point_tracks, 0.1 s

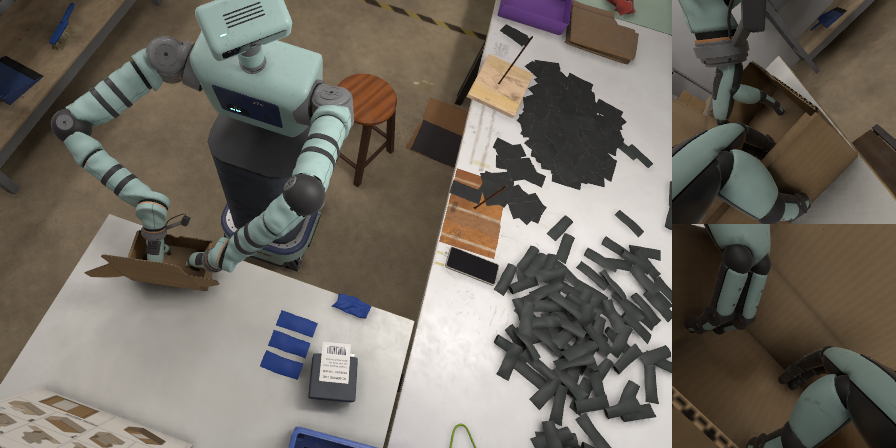R -503 120 1247, -9 43 90, -12 89 -43, 61, tips 13 2 104, 18 74 106, 3 78 105. L -380 126 1239, -6 42 91, 99 14 -1, 28, tips 13 -19 104, 18 -59 105, 4 -61 104. Base. Camera 1992, 10 -41 -91
0: (151.6, 248.7, 1.139)
1: (167.9, 251.1, 1.264)
2: (159.5, 277.0, 1.229)
3: (0.013, 0.002, 0.104)
4: (0.018, 0.074, 0.106)
5: (0.003, 0.078, 0.105)
10: (194.7, 251.5, 1.131)
11: (212.9, 267.5, 1.239)
12: (196.5, 265.1, 1.239)
13: (0.013, -0.019, 0.104)
14: (0.018, -0.059, 0.105)
15: (0.004, -0.061, 0.104)
base: (0.000, 0.000, 0.000)

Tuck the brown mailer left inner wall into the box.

0: (152.4, 250.3, 1.146)
1: (168.4, 252.0, 1.272)
2: (160.3, 277.8, 1.237)
3: (0.013, 0.003, 0.104)
4: (0.018, 0.076, 0.106)
5: (0.003, 0.076, 0.106)
10: (194.0, 251.7, 1.132)
11: (209.2, 267.1, 1.241)
12: (199.1, 265.6, 1.241)
13: (0.014, -0.033, 0.101)
14: (0.018, -0.052, 0.103)
15: (0.004, -0.057, 0.104)
